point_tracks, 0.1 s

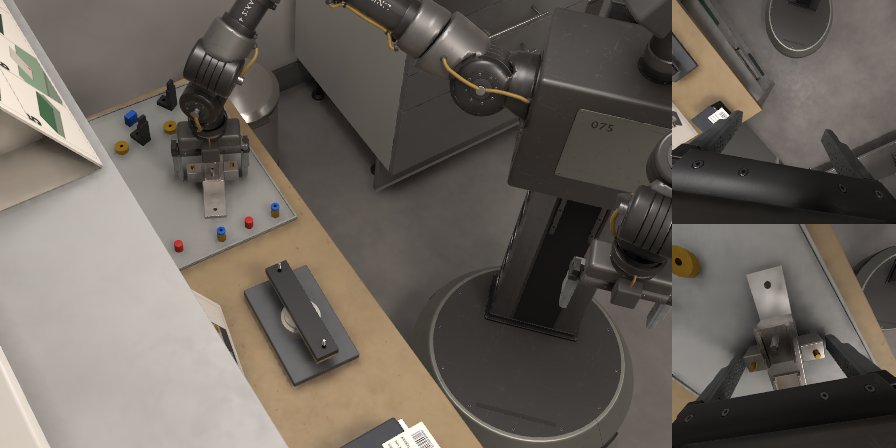R -233 -102 1855, -5 57 82, 99 -7 11, 110. L 376 116 1357, -5 57 82, 97 24 -11, 110. Base. Camera 1502, 5 -57 -82
0: (207.7, 127.8, 1.756)
1: (176.8, 171.5, 1.848)
2: (246.0, 166.9, 1.861)
10: (633.5, 260.3, 1.259)
11: (654.7, 318.8, 1.350)
12: (561.0, 295.7, 1.364)
base: (0.000, 0.000, 0.000)

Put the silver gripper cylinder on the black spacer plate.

0: (208.0, 127.0, 1.756)
1: (183.5, 170.2, 1.849)
2: (238.9, 166.8, 1.860)
10: (633.6, 260.2, 1.259)
11: (654.8, 318.7, 1.350)
12: (561.0, 295.6, 1.364)
